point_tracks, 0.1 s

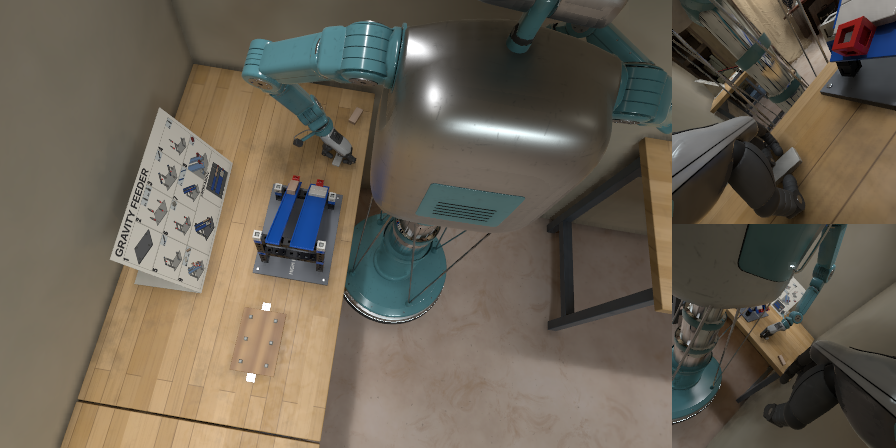R 458 -390 1211, -5 36 93, -100 -2 -4, 21, tips 15 22 125, 15 73 125, 6 43 74. L 6 -207 1457, -4 36 93, -93 -35 9, 19, tips 17 -23 106, 17 -71 108, 6 -43 74. Base. Camera 1282, 5 -36 -93
0: (525.1, 45.9, 1.099)
1: (512.9, 78.4, 1.212)
2: (497.8, 77.9, 1.211)
3: (0.015, 0.022, 0.125)
4: (0.015, 0.073, 0.125)
5: (0.006, 0.043, 0.074)
10: (338.8, 139.5, 1.345)
11: (331.2, 157.1, 1.459)
12: (342.5, 161.2, 1.456)
13: (0.017, -0.023, 0.106)
14: (0.017, -0.071, 0.108)
15: (0.006, -0.043, 0.074)
base: (0.000, 0.000, 0.000)

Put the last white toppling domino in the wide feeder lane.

0: (525.1, 45.8, 1.100)
1: (513.0, 78.4, 1.213)
2: (497.7, 77.8, 1.211)
3: (0.016, 0.022, 0.125)
10: (338.7, 140.1, 1.349)
11: (331.2, 157.6, 1.462)
12: (342.4, 161.7, 1.459)
